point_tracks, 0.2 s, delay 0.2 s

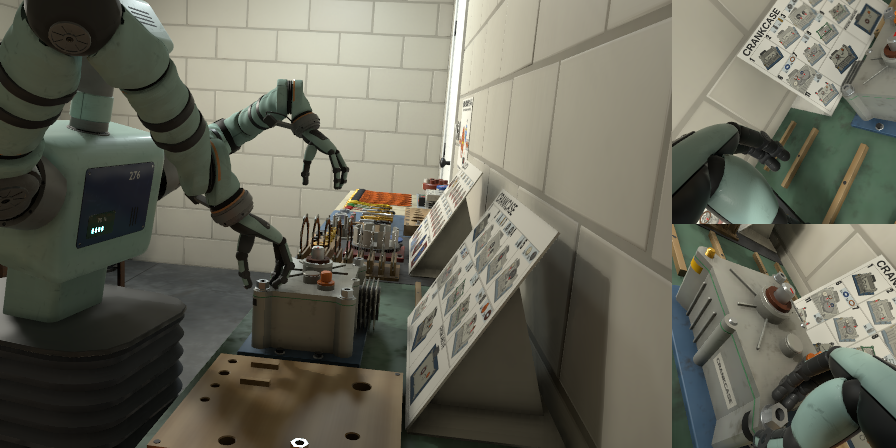R -116 88 935, -7 98 18, 92 -1 39, 28, tips 12 19 105, 18 59 105, 4 60 105. L -31 -90 1294, -5 98 18, -89 -13 44, 66, tips 13 0 105, 20 -79 106, 5 -78 105. Camera 1241, 6 -98 -18
0: (264.0, 203.6, 0.914)
1: (245.4, 280.4, 0.926)
2: (275.3, 279.0, 0.945)
3: (0.012, 0.019, 0.105)
4: (0.018, 0.059, 0.105)
5: (0.004, 0.060, 0.105)
10: (323.7, 124.7, 1.272)
11: (303.5, 179.1, 1.313)
12: (338.6, 183.1, 1.275)
13: (0.013, 0.000, 0.105)
14: (0.020, -0.079, 0.106)
15: (0.005, -0.078, 0.105)

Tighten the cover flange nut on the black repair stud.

0: (263.3, 202.9, 0.913)
1: (250.1, 282.1, 0.916)
2: (271.4, 276.1, 0.954)
10: (323.6, 124.7, 1.273)
11: (303.4, 179.1, 1.313)
12: (338.5, 183.1, 1.275)
15: (0.006, -0.079, 0.105)
